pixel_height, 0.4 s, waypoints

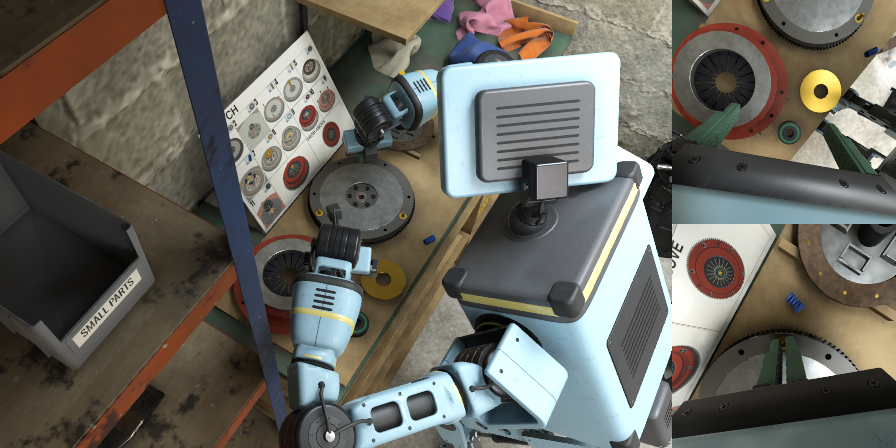R 68 1175 1025, -6 96 29, 98 0 21, 7. L 12 1065 629, 4 94 34, 99 0 -11, 110. Base. Camera 1237, 0 82 57, 100 0 0

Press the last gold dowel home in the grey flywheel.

R362156062500500500515 L341268172 B500500500
